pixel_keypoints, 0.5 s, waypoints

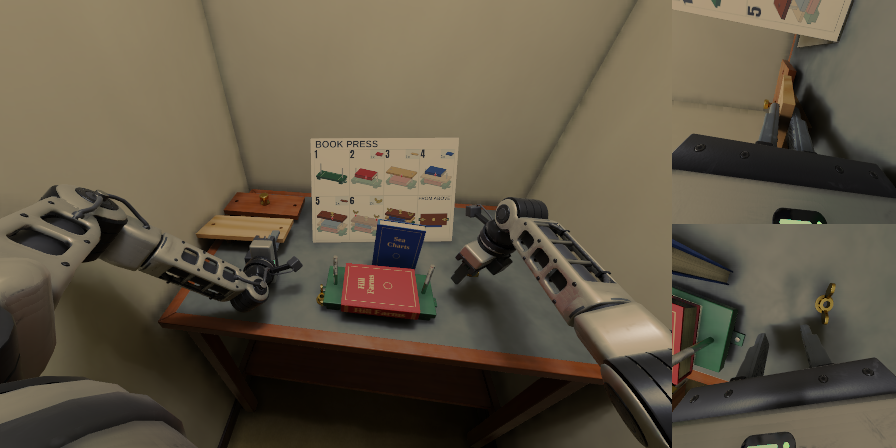R 308 119 612, -8 64 76, 90 -29 34, 44. L -166 38 709, 6 -50 86, 0 86 51, 14. Base. Head 26 40. Camera 542, 0 -77 -64

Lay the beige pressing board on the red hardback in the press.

R655529500 L437567502447525491447516500 B500500500
